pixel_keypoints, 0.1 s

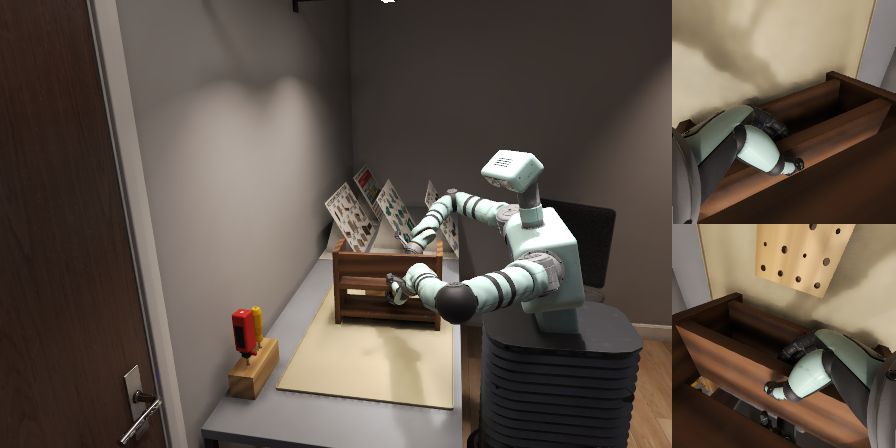R 189 172 1665, -69 24 -68, 4 95 30, 30, tips 13 18 104, 18 61 105, 3 61 105. L 170 206 1563, -38 -26 89, -4 -95 -30, 30, tips 12 -17 105, 18 -60 105, 4 -61 105. Base. Camera 821, -4 -95 -31

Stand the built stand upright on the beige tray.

R574553512555559513555578513t500500500i500500500 L569621484550585484550611486t499501500i500500500m501500500 B500500500
